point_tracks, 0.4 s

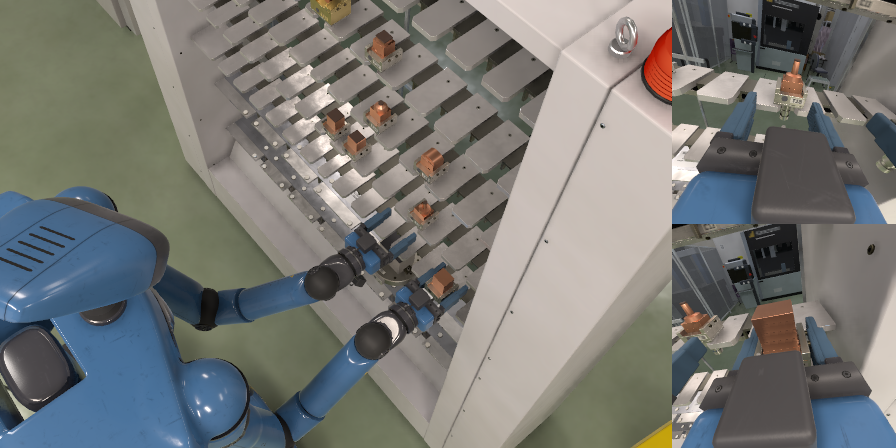R 251 122 1611, 78 -55 29, 62 68 -39, 59. L 143 5 1680, 78 -56 29, 63 67 -39, 74. Base. Camera 2596, -2 -49 -87
0: (408.8, 311.4, 1.576)
1: (437.9, 266.4, 1.627)
2: (462.8, 292.1, 1.595)
10: (357.0, 255.5, 1.645)
11: (411.5, 239.5, 1.662)
12: (384.1, 211.6, 1.699)
base: (0.000, 0.000, 0.000)

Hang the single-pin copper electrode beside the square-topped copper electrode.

0: (408.3, 311.0, 1.574)
1: (440.4, 268.9, 1.621)
2: (459.3, 288.5, 1.597)
10: (359.5, 259.3, 1.641)
11: (414.2, 243.5, 1.657)
12: (386.7, 215.3, 1.694)
